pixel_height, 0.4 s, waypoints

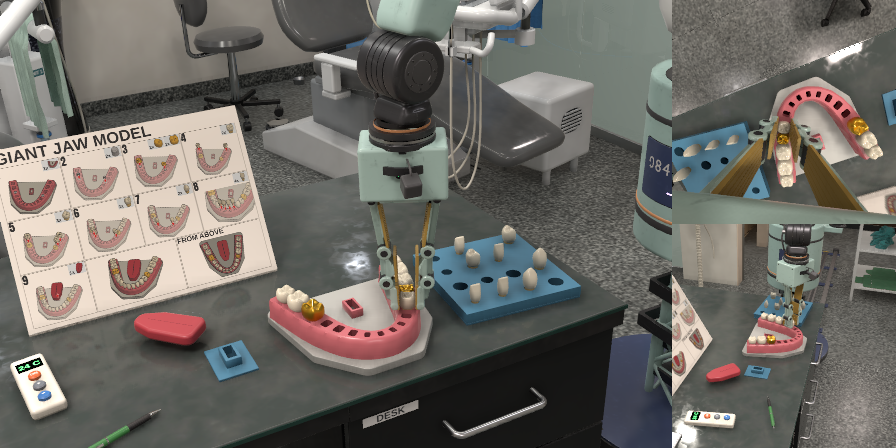R 66 613 996, 0 100 0, -100 0 7, 23. Base. Camera 689, -3 45 89, 100 6 0

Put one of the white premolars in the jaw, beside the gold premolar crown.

R406291073500500501515 B500500500
